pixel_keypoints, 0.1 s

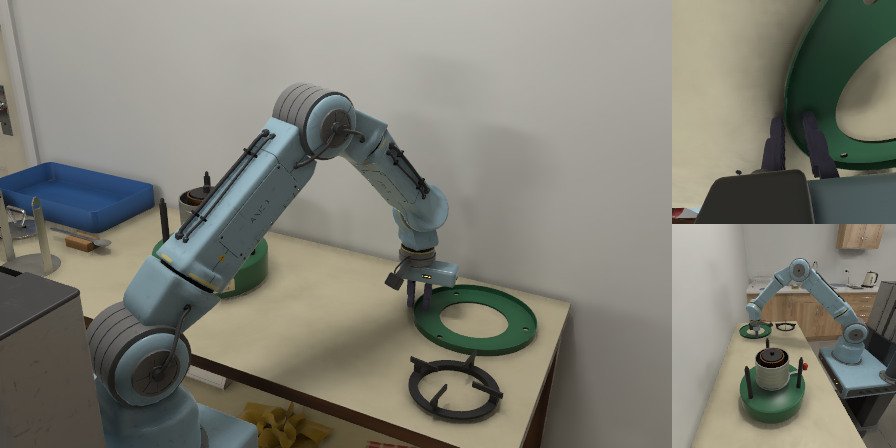R 152 149 1264, -1 91 41, 94 15 -31, 19. Camera 668, 1 -91 -41

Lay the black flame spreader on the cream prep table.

R580524498567604498586609498
